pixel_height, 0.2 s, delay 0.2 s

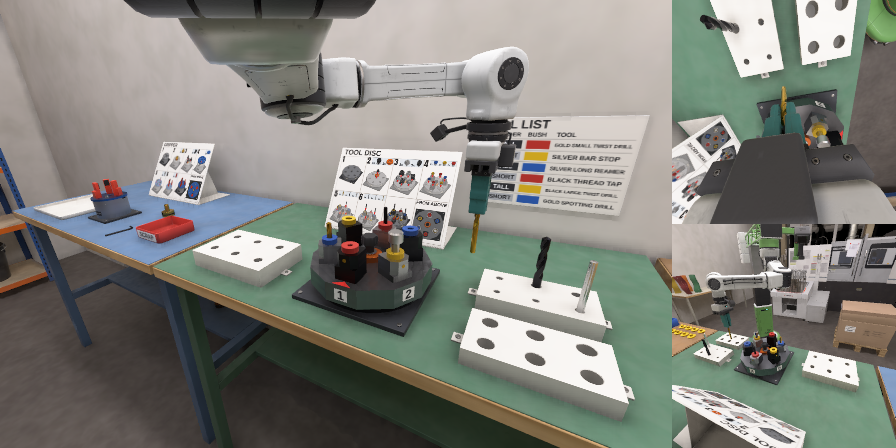R 262 189 559, 0 100 1, -52 1 -85, 9. Base. Camera 415, -1 36 93, 100 4 0

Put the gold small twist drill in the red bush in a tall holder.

R430183270499500500491 B500500500
